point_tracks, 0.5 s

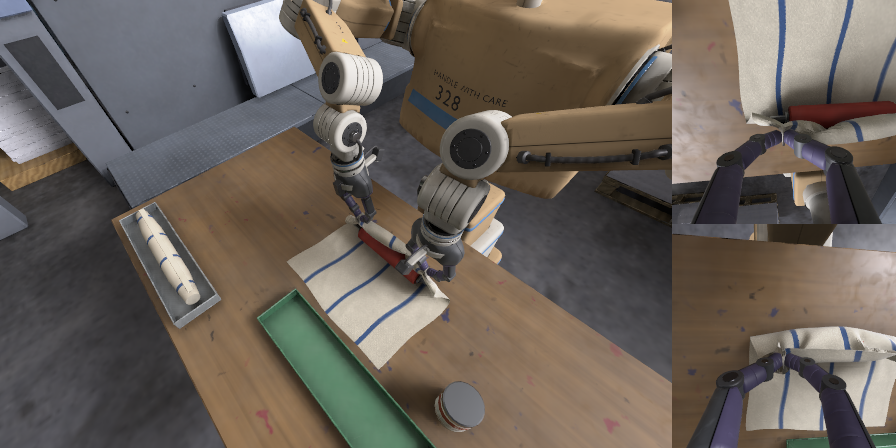R 55 -19 680, 21 59 78, 64 52 -57, 0, tips 0 -8 146, 0 7 146. L 175 85 587, 12 51 85, -66 -60 45, 0, tips 0 7 144, 0 -9 144. Base. Camera 596, -6 -63 -77
0: (350.7, 176.1, 0.587)
1: (356.8, 212.2, 0.686)
2: (363.0, 216.7, 0.674)
3: (0.000, -0.008, 0.146)
4: (0.000, 0.007, 0.146)
10: (436.5, 237.8, 0.485)
11: (422.1, 263.8, 0.591)
12: (430.3, 270.7, 0.582)
13: (0.000, 0.007, 0.144)
14: (0.000, -0.009, 0.144)
base: (0.000, 0.000, 0.000)

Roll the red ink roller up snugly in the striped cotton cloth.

0: (341.3, 187.4, 0.592)
1: (350.6, 220.8, 0.691)
2: (356.5, 225.4, 0.680)
3: (0.000, 0.017, 0.131)
4: (0.000, -0.029, 0.121)
10: (427.3, 253.0, 0.488)
11: (415.2, 274.1, 0.596)
12: (423.3, 281.1, 0.588)
13: (0.000, -0.014, 0.132)
14: (0.000, 0.023, 0.124)
